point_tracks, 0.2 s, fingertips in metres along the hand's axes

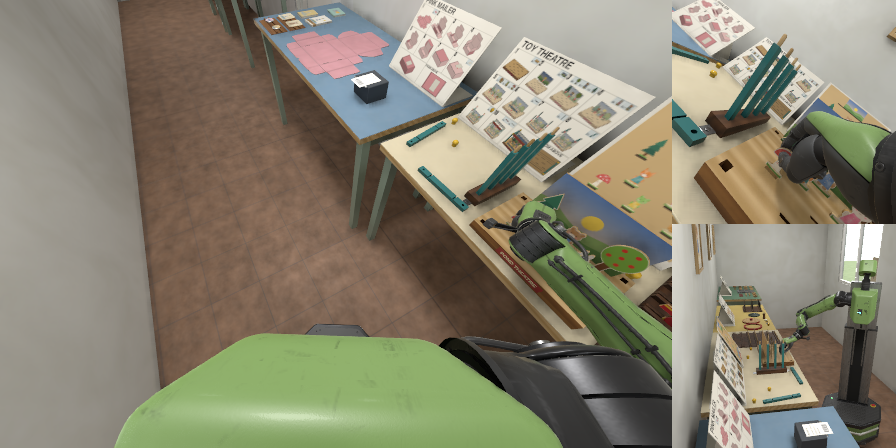R 503 0 627, 29 27 92, 63 -78 4, 0, tips 20 56 116, 21 69 127, 3 62 128, -9 33 67. Base. Camera 1409, 0 -51 -86
0: (538.3, 208.6, 0.517)
1: (512.7, 225.7, 0.626)
2: (517.0, 220.1, 0.627)
3 thumb: (0.020, 0.056, 0.116)
4 index: (0.021, 0.069, 0.127)
5 middle: (0.003, 0.062, 0.128)
6 ring: (-0.009, 0.033, 0.067)
base: (0.000, 0.000, 0.000)

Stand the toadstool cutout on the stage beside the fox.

0: (535.9, 210.4, 0.523)
1: (511.0, 226.9, 0.632)
2: (515.3, 221.4, 0.633)
3 thumb: (0.018, 0.063, 0.111)
4 index: (0.021, 0.061, 0.125)
5 middle: (0.004, 0.056, 0.125)
